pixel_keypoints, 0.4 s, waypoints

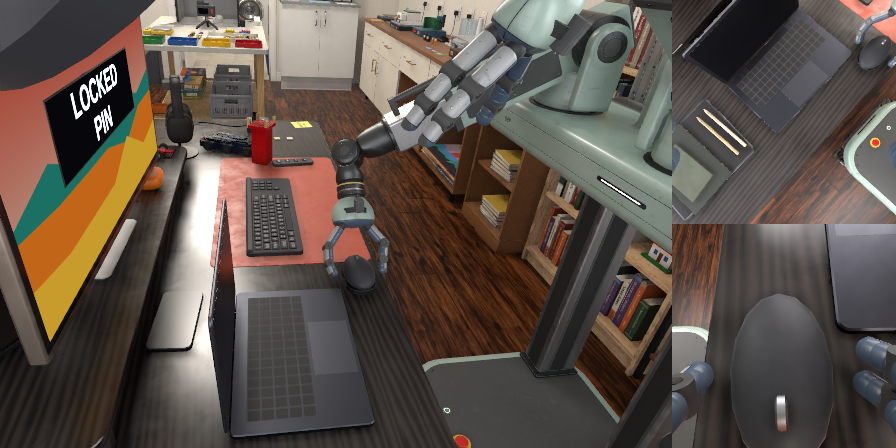R 45 91 947, 8 98 -19, -98 4 -20, 88, tips 0 -53 146, 12 52 147, -12 52 147. L 128 -110 476, -45 66 60, 63 -24 73, 126, tips 0 75 145, 12 -74 147, -12 -74 147. Camera 578, 7 -86 -50

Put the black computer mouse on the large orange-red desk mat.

R516480501539563497501565503t500513500i500488500m500488500 L703179501
